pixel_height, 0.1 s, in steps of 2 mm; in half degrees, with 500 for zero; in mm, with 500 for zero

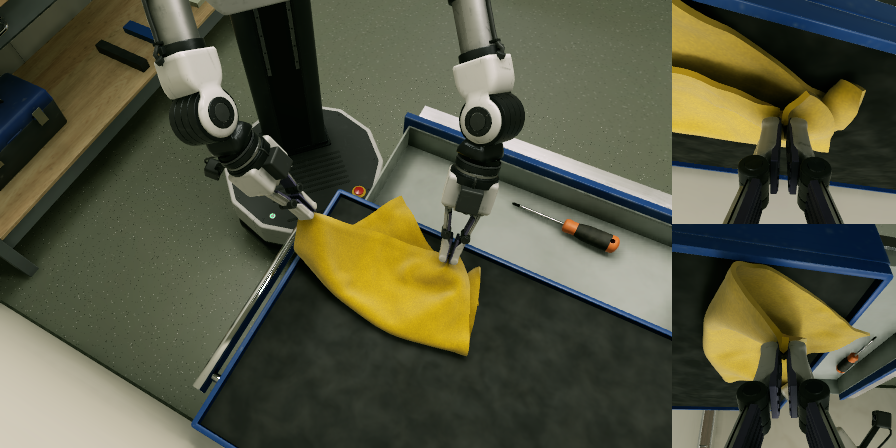R -86 697 412, 51 85 -15, 27 0 96, 3. L 140 745 353, -20 83 -53, 96 5 -28, 3. Camera 1766, -5 88 48, 100 5 0

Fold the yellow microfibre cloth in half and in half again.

R303205538500500500497 L453248517498499499497
